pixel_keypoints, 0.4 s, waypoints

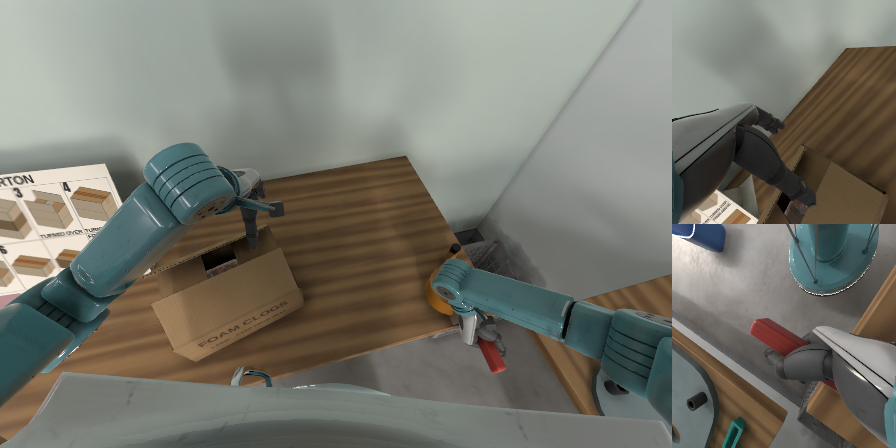R 386 268 633, 93 34 10, -33 74 58, 0, tips 49 66 99, 19 38 72, 5 39 67. L -150 -15 524, 1 58 81, 7 81 -58, 96, tips 15 12 123, 21 -104 125, 4 -106 126. Base. Head 4 54. Camera 1495, 0 -59 -81

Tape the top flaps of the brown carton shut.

R637631393679662436671669433t499516486i500499496m502502490 L402416499t500500500i500498500m500500500 B500500500 E499500
